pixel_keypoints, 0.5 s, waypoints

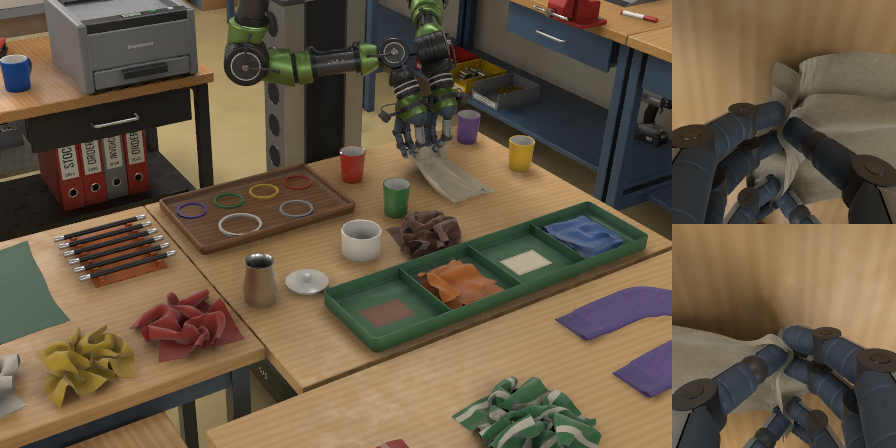R 182 -178 2196, 5 82 57, -54 -46 71, 0, tips 0 -6 145, 12 8 145, -12 5 147. L 243 -195 2228, -10 87 49, 50 47 -73, 0, tips 0 7 146, 12 -8 146, -12 -6 148. Base. Camera 1003, 1 -86 -50

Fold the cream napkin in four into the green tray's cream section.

R574318495578386495571379497t500517491i500492497m500485493 L605306495600376496595371496t500482491i500512495m500517492 B500500500
